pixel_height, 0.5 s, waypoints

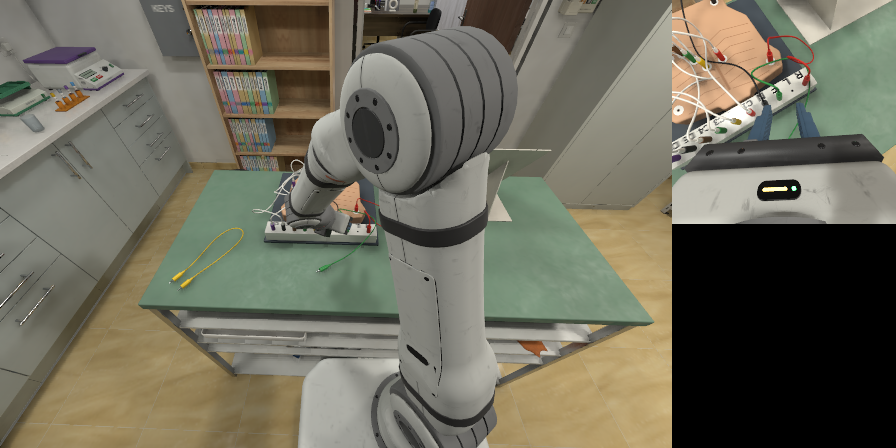R 14 552 500, 37 77 52, 86 -8 -50, 34. Base. Head 0 48. Camera 690, 0 74 67, 100 0 0

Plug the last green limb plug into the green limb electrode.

R334226134456546505500 B500500500
